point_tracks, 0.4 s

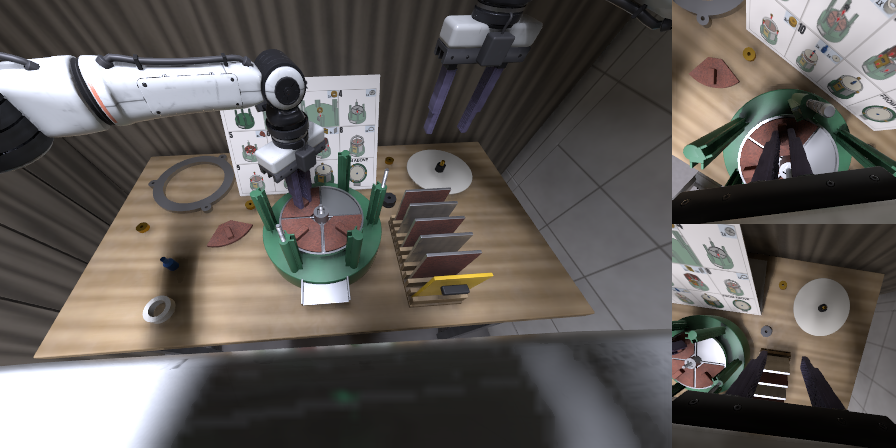R 228 -203 461, 0 56 83, 100 -6 4, 62. L -79 -58 531, 0 56 83, 65 -63 42, 15. Base. Head -3 56. Camera 526, 0 -56 -83
0: (476.3, 55.3, 0.362)
1: (426.3, 124.9, 0.459)
2: (465.0, 123.3, 0.463)
10: (293.7, 158.2, 0.432)
11: (306.9, 194.4, 0.539)
12: (296.2, 203.1, 0.524)
base: (0.000, 0.000, 0.000)
head: (-0.052, 0.977)

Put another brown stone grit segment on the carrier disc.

0: (476.2, 55.5, 0.362)
1: (426.2, 125.0, 0.460)
2: (464.9, 123.4, 0.463)
10: (293.9, 159.0, 0.434)
11: (309.7, 192.6, 0.544)
12: (293.4, 206.1, 0.521)
head: (-0.050, 0.976)
